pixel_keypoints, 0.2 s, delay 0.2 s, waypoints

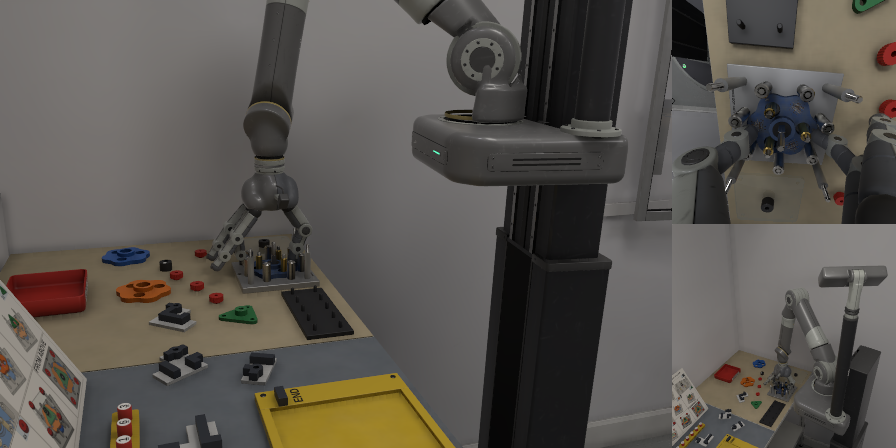R -132 65 1302, -1 96 28, -95 8 -31, 72, tips 0 -48 176, 30 114 166, 0 47 178, -30 114 166. Base. Camera 467, 2 -96 -28

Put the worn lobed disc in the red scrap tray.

R434451497452534495416539499t500510499i500492505m500486499r500487508 B500500500
